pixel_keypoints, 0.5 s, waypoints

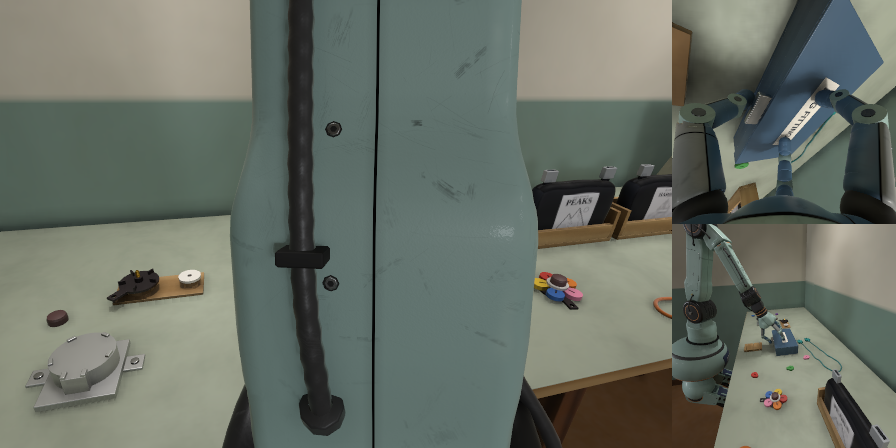R 19 74 610, -16 61 78, -22 -79 58, 77, tips 0 -45 147, 40 25 146, -40 25 146. Base. Camera 386, 4 -90 -44

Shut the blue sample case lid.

R527499501521619491503526508t500486500i513506500m488505500 B500500500
